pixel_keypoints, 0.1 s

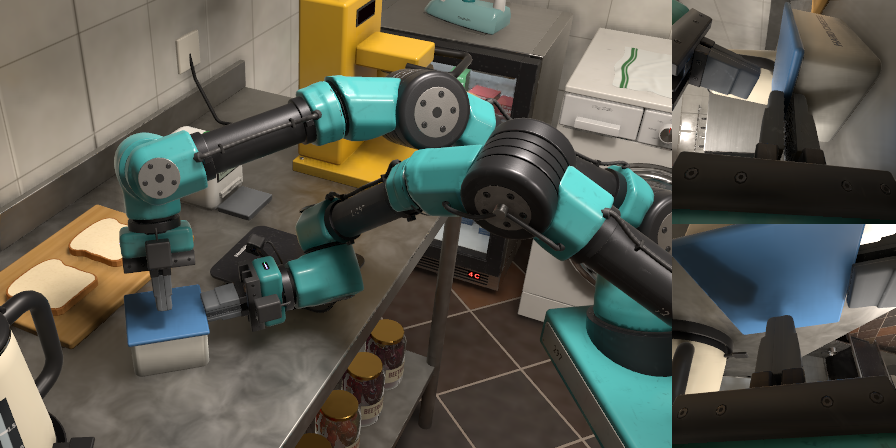R -241 104 1076, 6 97 24, 96 -12 25, 0. L -182 119 1127, -94 22 -26, 3 82 57, 6. Camera 794, 3 -83 -55

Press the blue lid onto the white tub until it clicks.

R318478496319605496335602496 L453587498377625496374608499
